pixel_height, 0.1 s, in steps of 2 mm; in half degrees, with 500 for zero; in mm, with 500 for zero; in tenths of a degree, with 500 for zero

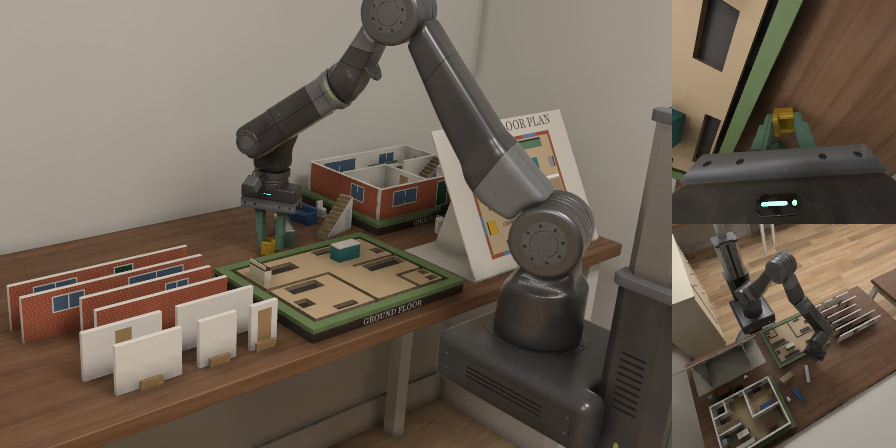R -95 629 1580, 0 100 0, -96 0 28, 27. Base. Camera 1460, 2 35 94, 100 -6 0

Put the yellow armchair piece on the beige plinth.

R271231428500514500490 B500500500
